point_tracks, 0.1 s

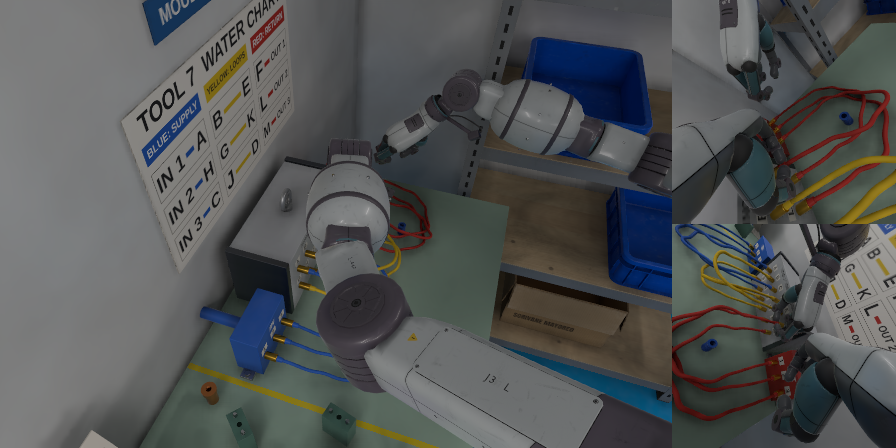R 149 -172 1281, -17 34 93, -91 30 -28, 13, tips 24 35 133, 26 81 135, 9 54 93. L 26 -50 1223, -26 65 72, -32 64 -69, 0, tips 27 -42 133, 27 -68 135, 9 -54 80. Base. Camera 961, 0 -68 -73
0: (407.0, 132.9, 1.170)
1: (398.4, 154.8, 1.286)
2: (387.3, 158.1, 1.276)
3: (0.024, 0.035, 0.133)
4: (0.026, 0.081, 0.135)
5: (0.009, 0.054, 0.093)
10: (360.0, 167.2, 1.137)
11: (344.3, 205.1, 1.216)
12: (346.8, 200.1, 1.230)
13: (0.027, -0.042, 0.133)
14: (0.027, -0.068, 0.135)
15: (0.009, -0.054, 0.080)
base: (0.000, 0.000, 0.000)

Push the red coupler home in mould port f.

0: (406.6, 133.1, 1.171)
1: (398.1, 154.9, 1.286)
2: (386.9, 158.2, 1.277)
5: (0.008, 0.054, 0.093)
10: (352.7, 166.3, 1.141)
11: (337.3, 204.1, 1.220)
12: (339.9, 199.1, 1.234)
13: (0.025, -0.051, 0.129)
14: (0.028, -0.060, 0.131)
15: (0.009, -0.055, 0.079)
